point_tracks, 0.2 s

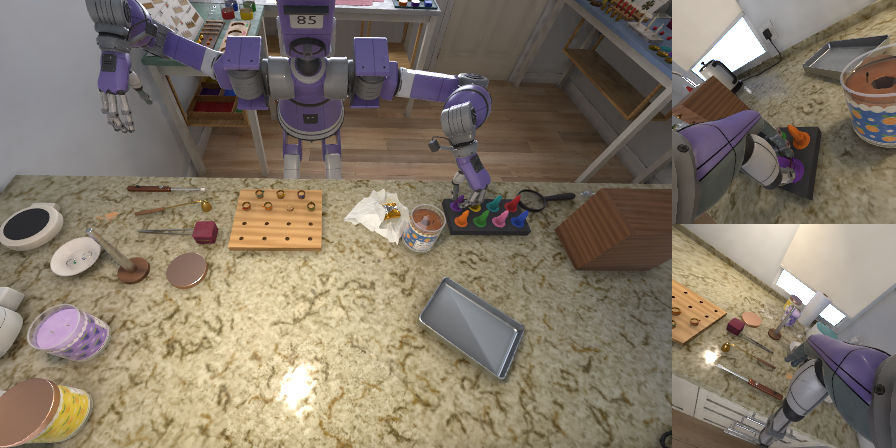R -509 -285 775, -3 58 81, -7 81 -58, 96, tips 15 -12 123, 21 106 124, 4 106 125, -13 107 122. L 349 -68 846, -4 58 82, -65 -64 42, 14, tips 15 -32 124, 24 -59 126, 6 -62 125, -10 -43 55. Base. Camera 694, 4 -58 -82
0: (110.7, 65.6, 0.677)
1: (147.1, 99.6, 0.808)
2: (126.9, 126.5, 0.741)
3: (0.015, -0.012, 0.123)
4: (0.021, 0.106, 0.124)
5: (0.004, 0.106, 0.125)
6: (-0.013, 0.107, 0.122)
10: (477.2, 167.9, 0.748)
11: (454.3, 195.3, 0.853)
12: (464.1, 202.5, 0.839)
13: (0.015, -0.032, 0.124)
14: (0.024, -0.059, 0.126)
15: (0.006, -0.062, 0.125)
16: (-0.010, -0.043, 0.055)
base: (0.000, 0.000, 0.000)

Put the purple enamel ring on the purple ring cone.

0: (110.9, 65.7, 0.677)
1: (147.2, 99.7, 0.809)
2: (127.0, 126.6, 0.741)
10: (476.7, 168.5, 0.751)
11: (455.9, 197.2, 0.853)
12: (461.8, 201.6, 0.844)
13: (0.015, -0.033, 0.124)
14: (0.024, -0.059, 0.125)
